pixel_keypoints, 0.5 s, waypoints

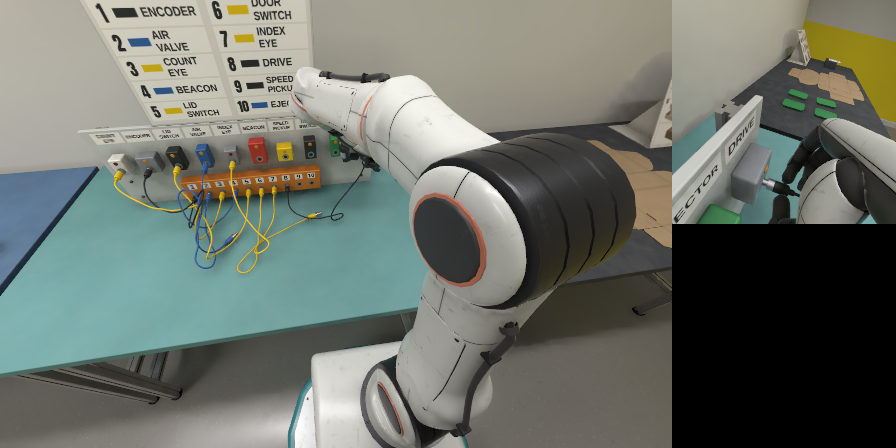R 77 -191 730, -4 33 94, 99 -10 8, 7, tips 25 47 154, 25 88 157, 9 62 105, -14 57 94, -30 56 85. Base. Head -8 49. Camera 1410, 0 -66 -75

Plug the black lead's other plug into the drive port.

R532362500522403500528402499t501508497i502490497m500500499r500500498l501500498 B500500500 E501500
